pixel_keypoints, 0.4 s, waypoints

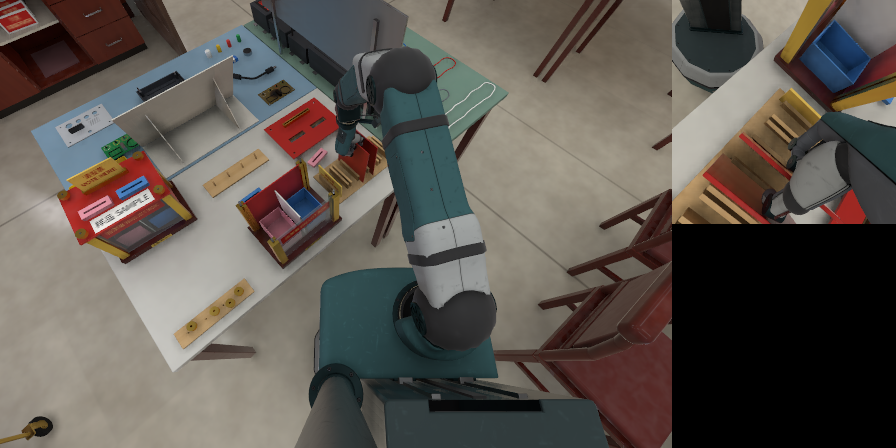R 68 -252 975, 45 -3 89, -60 73 33, 0, tips 14 26 123, 20 39 66, 5 40 64. Base. Head 0 66. Camera 1717, 0 -41 -91

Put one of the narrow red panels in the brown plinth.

R503376505522382503516393506t501489500i499500501m500499500 B500500500
